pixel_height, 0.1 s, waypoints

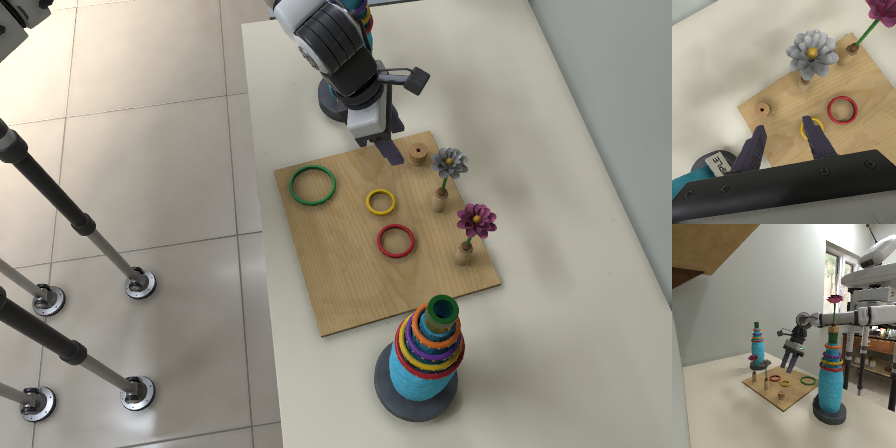R 71 698 520, 42 91 -3, -7 0 -100, 51. Camera 817, -3 88 48, 100 3 0

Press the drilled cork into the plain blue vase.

R413137088500496504496
